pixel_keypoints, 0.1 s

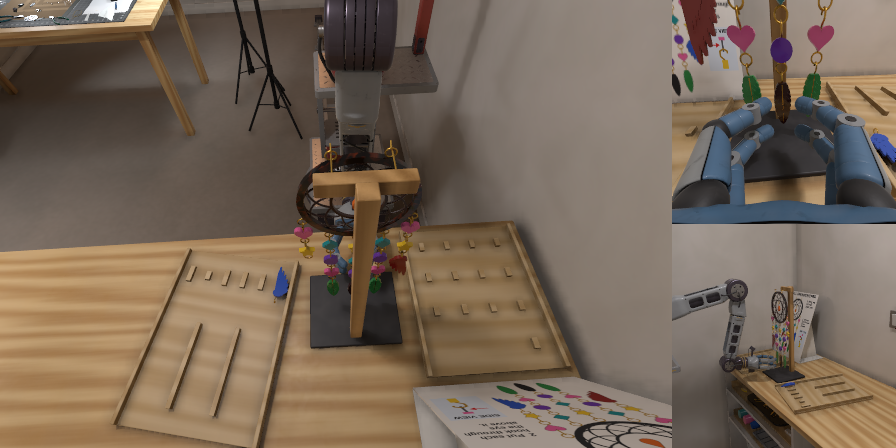R 38 91 729, -4 89 -45, -100 -3 2, 25, tips 19 -21 147, 18 20 146, -18 20 146, -18 -21 147. Base. Camera 1551, -2 -56 -83

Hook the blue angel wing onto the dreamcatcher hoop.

R515487500524560502506558501t500501500i500499500m500500500r500501500 B500500500
